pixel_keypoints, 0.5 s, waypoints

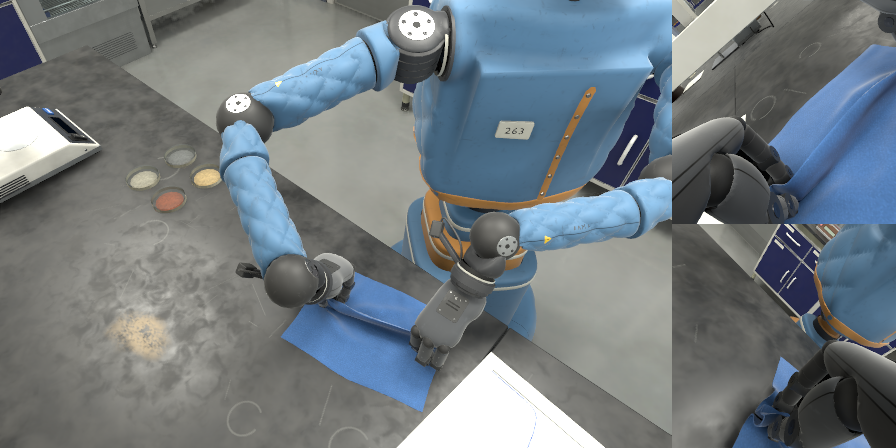R -19 129 846, 1 66 75, 51 -65 56, 0, tips 16 39 124, 24 51 125, 6 50 125, -13 48 121. L 148 200 779, -1 68 74, 63 -56 53, 0, tips 16 -40 122, 24 -53 125, 6 -53 123, -13 -54 121. Camera 738, -1 -66 -75

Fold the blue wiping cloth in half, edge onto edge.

R486550507485615507491603507t506540479i498479489m500487493r499501500 L599624498594669506581694494t501510502i501490500m500490501r499491500
